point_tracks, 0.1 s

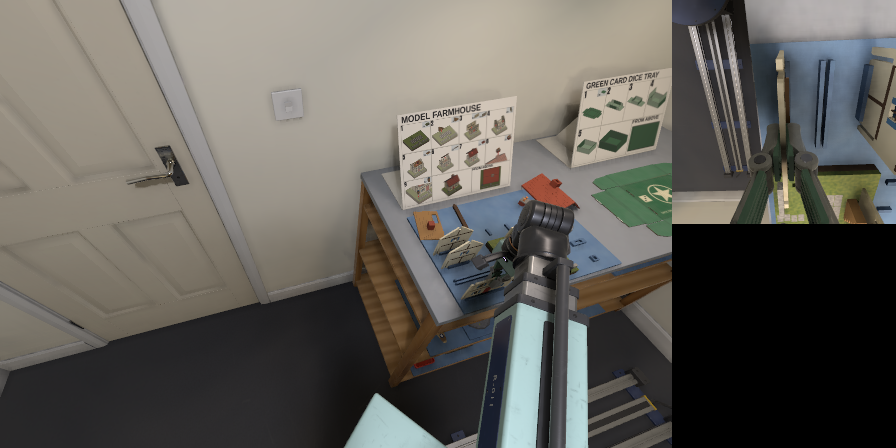R 395 140 737, 0 64 77, -29 -74 61, 3. Base. Camera 1590, 0 -64 -77
0: (516.2, 252.2, 0.644)
1: (496.4, 283.1, 0.730)
2: (490.7, 275.2, 0.744)
base: (0.000, 0.000, 0.000)

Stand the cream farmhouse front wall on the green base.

0: (523.6, 245.0, 0.627)
1: (502.0, 277.0, 0.714)
2: (496.8, 270.1, 0.726)
